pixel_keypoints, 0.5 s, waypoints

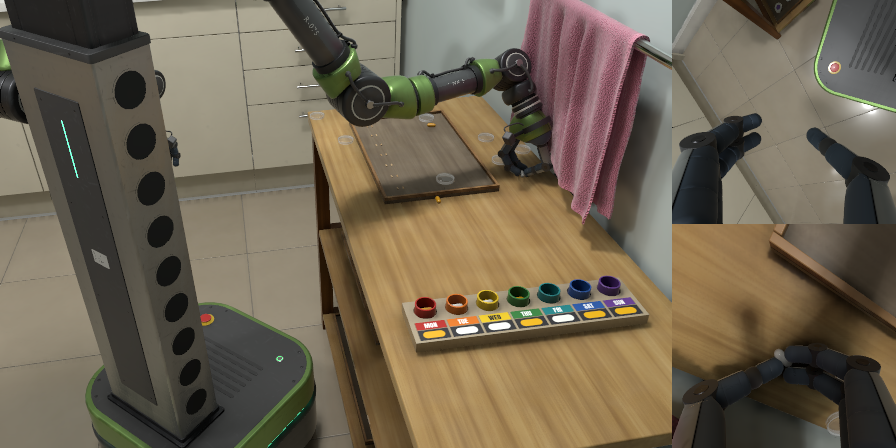R 415 -109 1444, 2 83 56, -70 -38 60, 0, tips 0 -10 129, 12 9 131, -12 6 130. L -437 -138 1661, 18 61 77, -42 76 -50, 49, tips 0 34 146, 12 -33 147, -12 -33 147. Base. Camera 1482, -3 -83 -55

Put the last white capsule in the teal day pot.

R691339476687417478681413476t500501500i500498499m500501500 L310368500320435499337402501t500500500i500500500m500500500 B500500500
